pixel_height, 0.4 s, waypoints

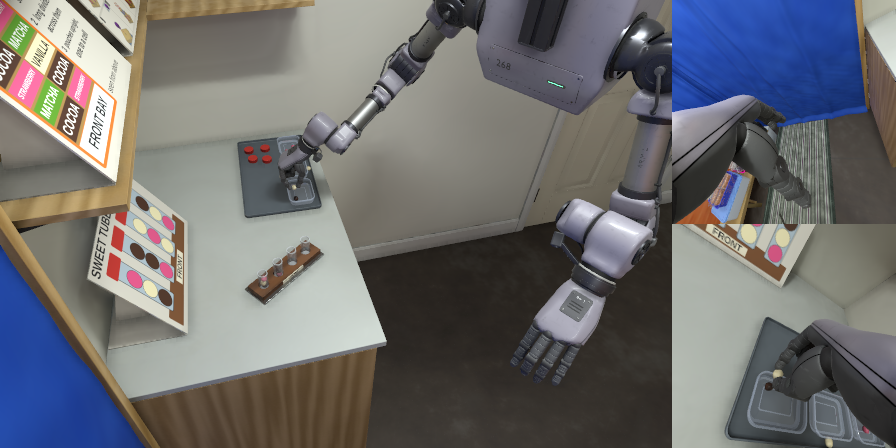R -134 955 1166, 7 100 0, -100 7 2, 3, tips 14 34 124, 21 59 126, 5 44 67, -12 41 59, -27 39 54. L 354 727 449, 0 100 0, 72 0 69, 96, tips 15 12 123, 26 -105 124, 5 -106 125, -16 -106 122, -40 -102 103. Base. Camera 1040, 0 70 72, 100 0 0

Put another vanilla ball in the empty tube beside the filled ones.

R292203098500500503498t502507498i500493498m500500500r500500501l500500500 L538343314500500500500 B500500500
